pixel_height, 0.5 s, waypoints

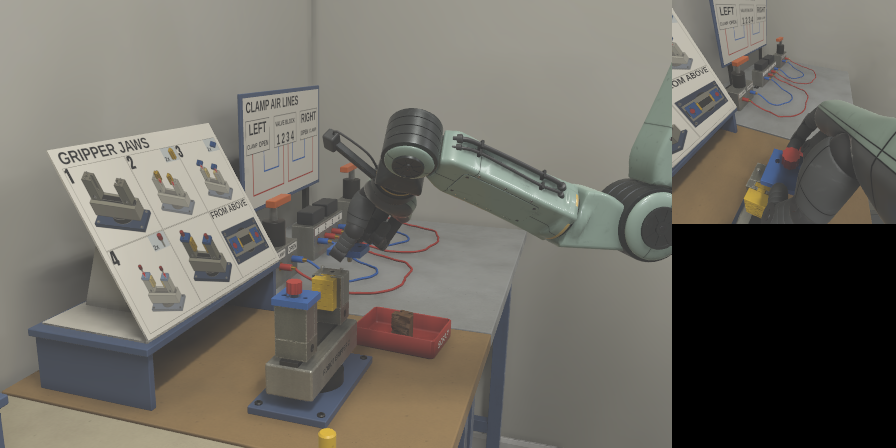R 16 299 1003, -46 87 17, 34 0 94, 27, tips 22 24 129, 22 87 130, 8 55 76, -13 51 67. Base. Camera 498, 0 25 97, 100 -1 0

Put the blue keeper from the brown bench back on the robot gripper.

R326258185500501501485t500506498i501491497m500499501r500499500 B499500500
